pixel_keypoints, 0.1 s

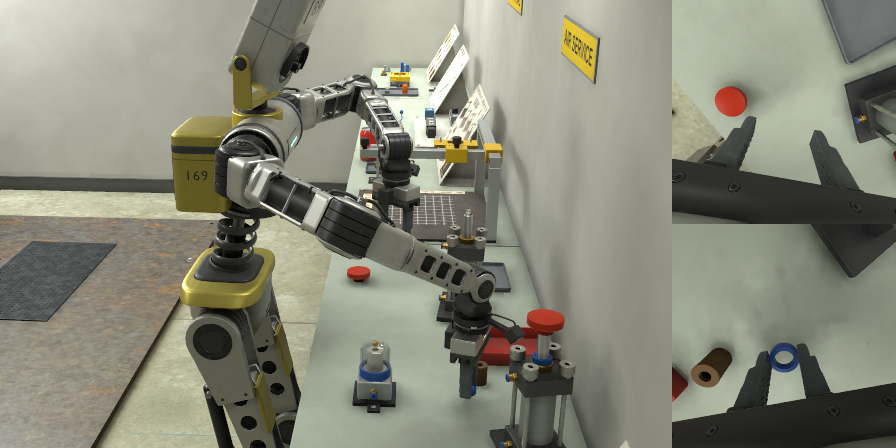R 244 299 1589, 1 94 35, -38 32 -87, 30. L 140 18 2039, 0 94 34, 68 25 -69, 62. Base. Camera 865, 0 -94 -34

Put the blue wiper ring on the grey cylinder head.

R634612512632695504630703520 L543454517559529522525521511
